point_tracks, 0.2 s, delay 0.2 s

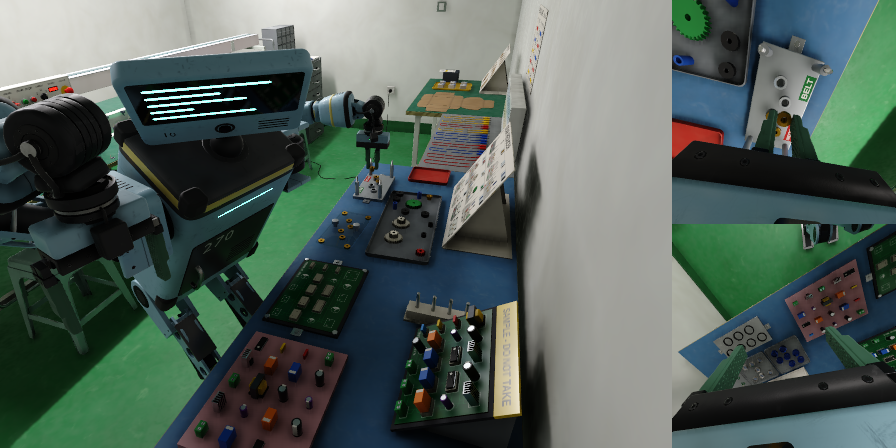R -273 89 524, 3 86 51, 58 -42 69, 110. L 132 -212 1501, 2 86 50, -96 -12 25, 20. Base. Camera 682, -2 -86 -51
0: (88.7, 210.0, 0.464)
1: (66.5, 323.8, 0.479)
2: (164.2, 267.7, 0.569)
10: (372.3, 132.2, 1.441)
11: (366.1, 164.0, 1.506)
12: (376.9, 164.9, 1.496)
base: (0.000, 0.000, 0.000)

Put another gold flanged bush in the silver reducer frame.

0: (89.3, 210.5, 0.464)
1: (67.0, 324.2, 0.479)
2: (164.5, 268.1, 0.569)
10: (371.6, 144.5, 1.466)
11: (368.2, 175.4, 1.530)
12: (373.7, 175.9, 1.525)
